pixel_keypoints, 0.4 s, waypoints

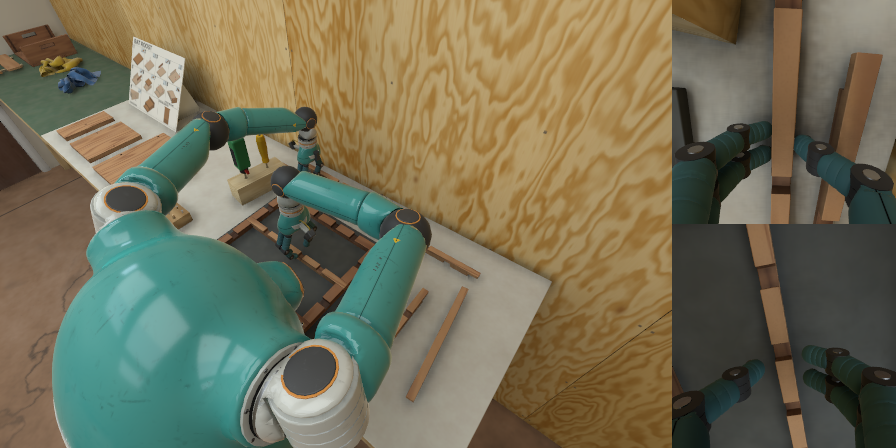R -101 64 945, 4 68 73, -74 52 -44, 32, tips 0 -25 145, 12 23 146, -12 24 147. L -85 -156 1211, 3 68 73, 64 -57 51, 17, tips 0 16 146, 12 -18 147, -12 -17 147. Base. Camera 794, -3 -68 -73

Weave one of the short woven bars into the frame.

R477501452491542453470554459t500499500i500502501m500502500 L472390499477429496474434503t500483493i500513495m500513495 B500500500
